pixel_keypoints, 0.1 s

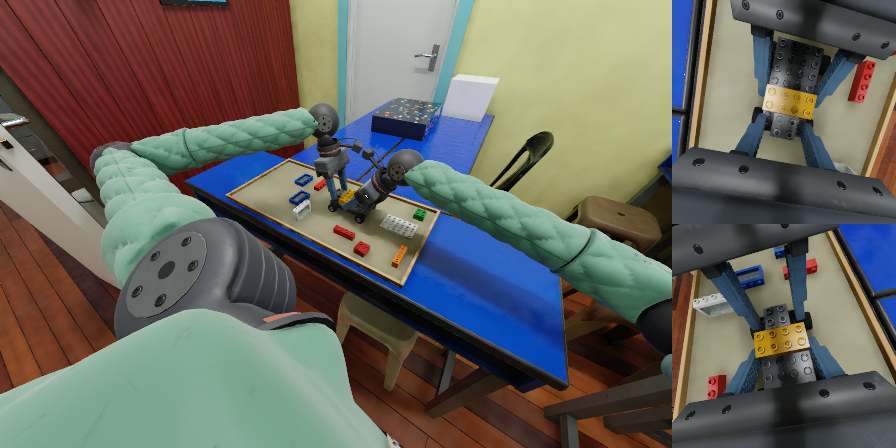R 51 -74 701, -56 29 77, 55 -57 61, 63. L 10 -104 709, 21 80 55, -55 57 -61, 48. Camera 1219, 0 -73 -68

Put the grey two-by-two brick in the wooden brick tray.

R542439500509473505521455496 L494395500500453517505446483
